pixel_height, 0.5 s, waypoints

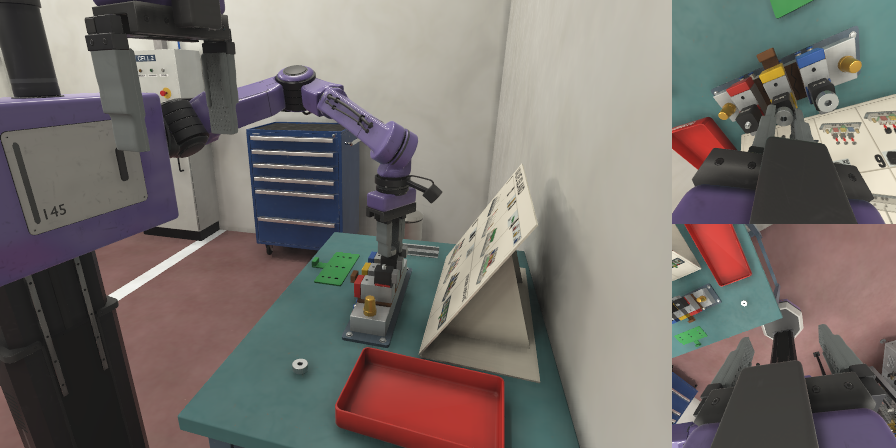R -138 43 369, 0 100 0, -47 0 -88, 94. L 106 340 766, 0 100 0, 77 0 64, 24. Base. Camera 468, -1 35 94, 100 2 0

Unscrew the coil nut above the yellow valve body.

R182127424 L389245131500416500494 B500500500
